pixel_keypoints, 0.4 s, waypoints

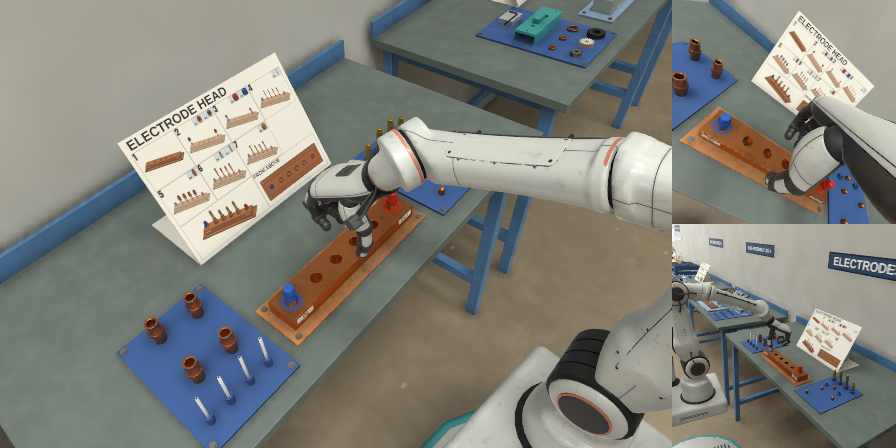R 10 24 943, 7 66 75, -75 -46 48, 44, tips 21 17 177, 22 103 162, 9 62 106, -14 57 94, -30 55 85. Base. Camera 826, -7 -68 -73

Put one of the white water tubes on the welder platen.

R466502439482577448465560439t502514479i503483494m499500500r500500499l501500499 B500500500
